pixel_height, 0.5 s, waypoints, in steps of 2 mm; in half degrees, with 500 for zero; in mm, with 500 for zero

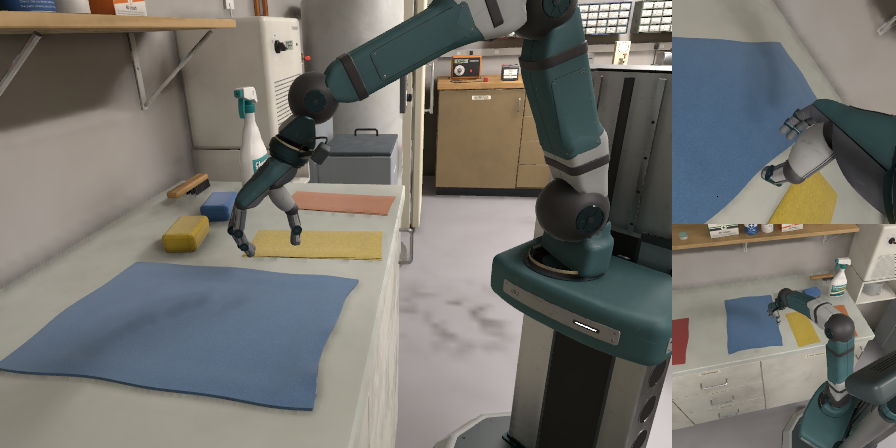R -116 311 694, 15 99 2, -98 15 -11, 58, tips 15 10 124, 21 83 125, 4 83 125. Camera 1262, -2 38 93, 100 4 0

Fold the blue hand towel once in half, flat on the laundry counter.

R161239476499508513501t500500500i500500501m500500501
